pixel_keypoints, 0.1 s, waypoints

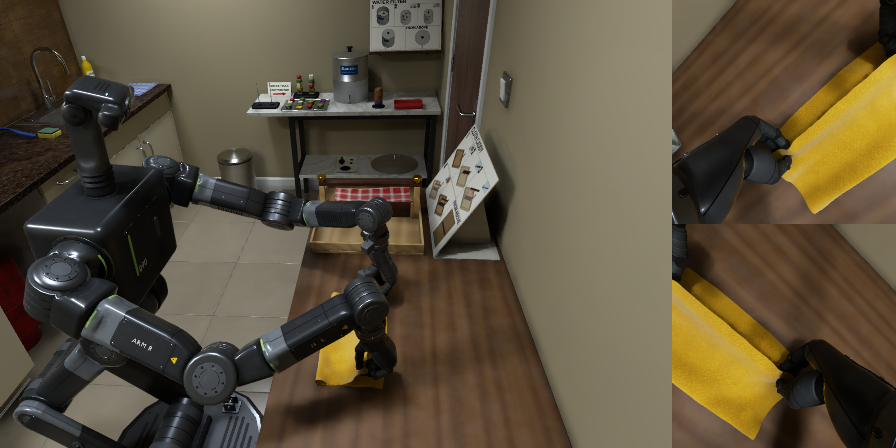R 53 309 992, -48 69 54, 88 39 29, 0, tips 16 46 121, 23 56 125, 6 54 124, -10 43 56, -22 42 51. L 81 179 1191, -49 71 50, -84 -53 -6, 0, tips 15 -46 121, 24 -56 125, 5 -55 124, -10 -43 56, -22 -42 51. Base. Camera 833, -4 -84 -54

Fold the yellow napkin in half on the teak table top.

R553665500519709500527713500t500507497i499493497m500495498r500500500l501499501 L555555500527598500533604500t501492497i499506497m501503498r500500500l500500500 B500500500
